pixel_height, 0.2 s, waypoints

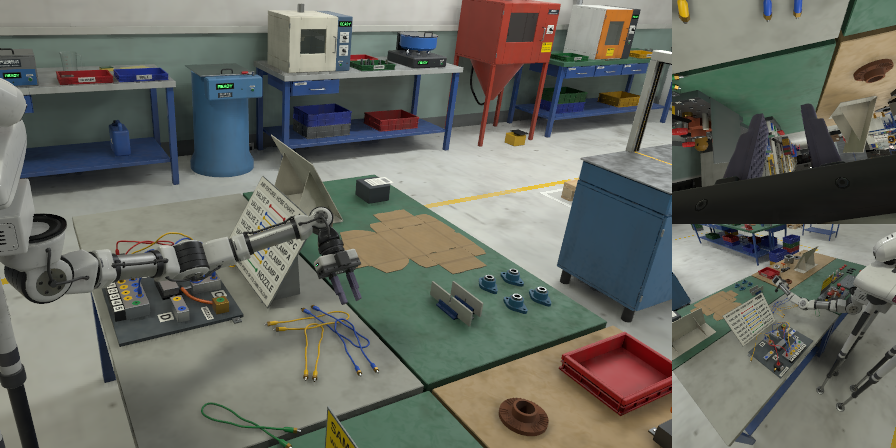R 81 807 1275, 39 66 -64, 86 0 51, 32. Base. Camera 1003, 2 43 90, 100 -5 0

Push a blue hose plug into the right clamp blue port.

R349303177500500500499
